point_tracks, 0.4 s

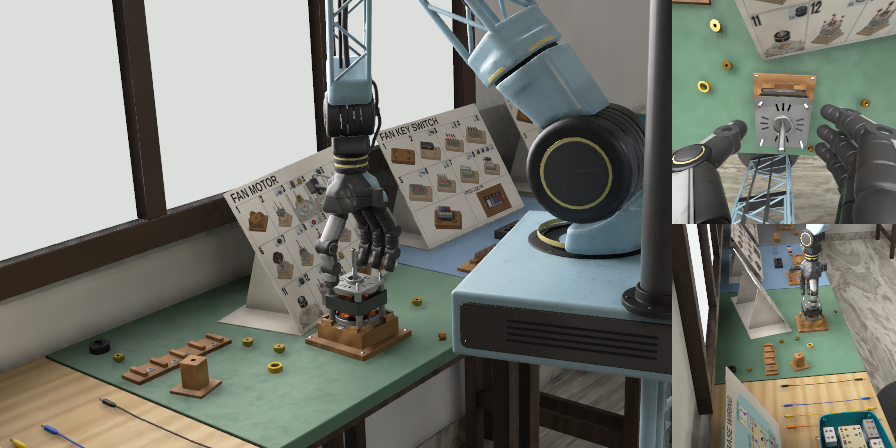R 35 75 1780, 4 96 29, 66 -24 71, 96, tips 0 -63 176, 30 56 178, 0 56 179, -30 58 179. Base. Camera 1524, -6 -96 -29
0: (351.9, 200.2, 1.746)
1: (333.1, 273.5, 1.739)
2: (374.8, 255.9, 1.821)
3: (0.000, -0.063, 0.176)
4: (0.030, 0.056, 0.178)
5: (0.000, 0.056, 0.179)
6: (-0.030, 0.058, 0.179)
base: (0.000, 0.000, 0.000)

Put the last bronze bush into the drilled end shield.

0: (349.4, 168.2, 1.730)
1: (328.3, 243.2, 1.718)
2: (375.5, 224.7, 1.810)
3: (0.000, -0.067, 0.176)
4: (0.030, 0.065, 0.178)
5: (0.000, 0.065, 0.179)
6: (-0.030, 0.066, 0.179)
